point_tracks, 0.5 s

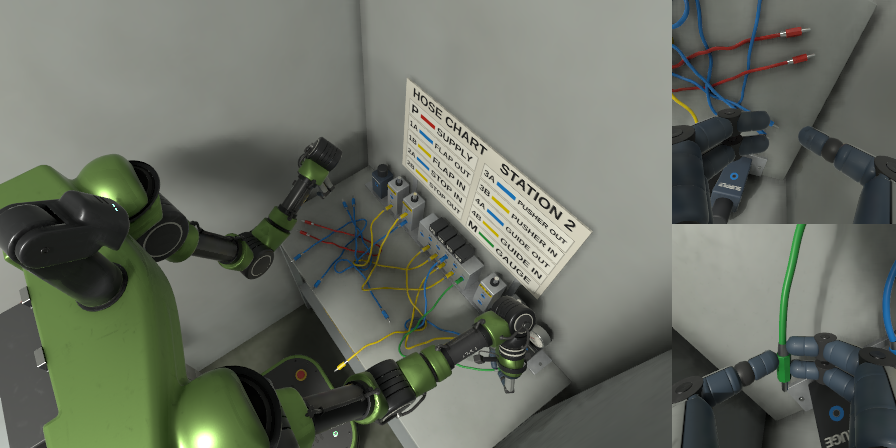R 434 389 1135, 10 52 85, -7 -84 53, 7, tips 0 -13 128, 12 10 130, -12 11 130. L -61 -111 1383, 10 52 85, -74 -53 41, 24, tips 0 21 130, 12 -20 131, -12 -20 131. Base. Camera 1277, -10 -52 -85
0: (509.2, 357.5, 1.033)
1: (499.3, 374.3, 1.128)
2: (496.6, 364.1, 1.142)
3: (0.000, -0.013, 0.128)
4: (0.012, 0.010, 0.130)
5: (-0.012, 0.011, 0.130)
10: (310.9, 165.4, 1.282)
11: (311.5, 185.6, 1.392)
12: (321.2, 192.3, 1.374)
13: (0.000, 0.021, 0.130)
14: (0.012, -0.020, 0.131)
15: (-0.012, -0.020, 0.131)
base: (0.000, 0.000, 0.000)

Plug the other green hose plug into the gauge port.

0: (510.0, 356.2, 1.032)
1: (499.9, 371.8, 1.128)
2: (497.4, 364.2, 1.139)
3: (0.000, -0.008, 0.125)
4: (0.012, 0.007, 0.128)
5: (-0.012, 0.007, 0.128)
10: (310.9, 165.4, 1.282)
11: (311.5, 185.6, 1.393)
12: (321.2, 192.3, 1.374)
13: (0.000, 0.021, 0.129)
14: (0.012, -0.019, 0.131)
